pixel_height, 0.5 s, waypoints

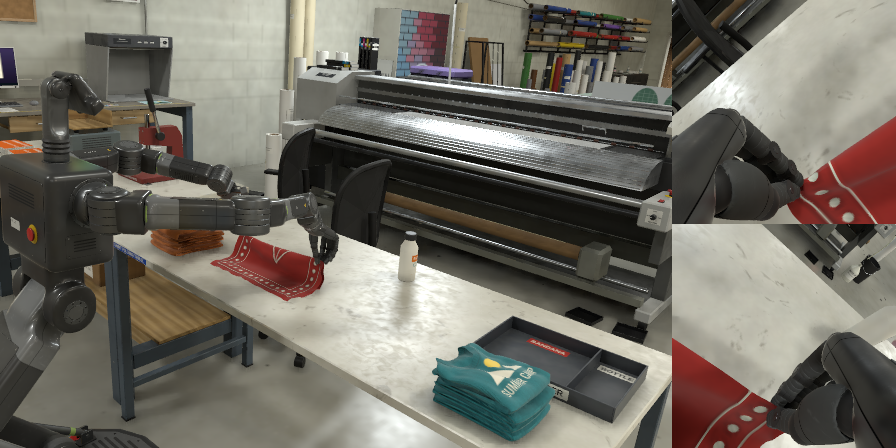R -11 685 1735, -1 100 -1, 66 1 75, 0, tips 14 39 126, 17 53 126, 4 51 127, -12 47 122, -28 49 109. L -272 682 1963, 0 100 -1, -66 -1 -75, 0, tips 15 -42 125, 23 -48 125, 5 -49 126, -13 -47 122, -28 -49 110. Base. Camera 778, 2 31 95, 100 -6 0

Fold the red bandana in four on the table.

R323267054496500502500t504531486i502484494m501490495r500501500l500500500 L251238055497500503500t503474488i496515493m500508496r500499500 B500500500
